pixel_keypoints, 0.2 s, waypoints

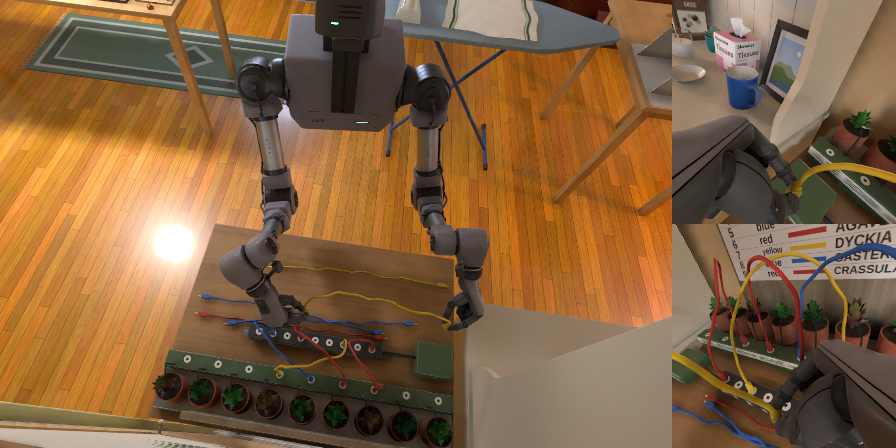R -86 230 1027, 64 19 75, 4 96 -28, 0, tips 8 39 123, 21 55 126, 5 45 63, -12 43 56, -28 40 50. L 295 258 1020, -57 71 41, -76 -65 9, 0, tips 15 -35 124, 21 -55 125, 5 -44 63, -12 -43 56, -28 -41 51. Base. Camera 1158, 3 -48 -87

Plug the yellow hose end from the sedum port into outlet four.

R431628499466622500466638498t511523491i498477489m500500500r500500500l500500500 L645602499t505478492i498521490m500500500r500500500l500500500
